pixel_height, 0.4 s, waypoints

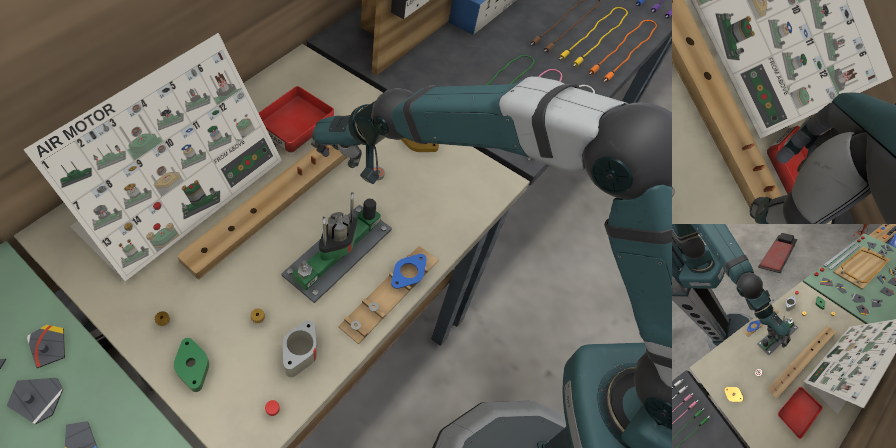R 4 802 720, 10 96 26, -89 -3 46, 25, tips 15 19 124, 15 74 125, 6 43 74. Base. Camera 964, 0 82 58, 100 0 0

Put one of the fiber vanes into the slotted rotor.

R338128102493526507491t500507501i500494500m501500500
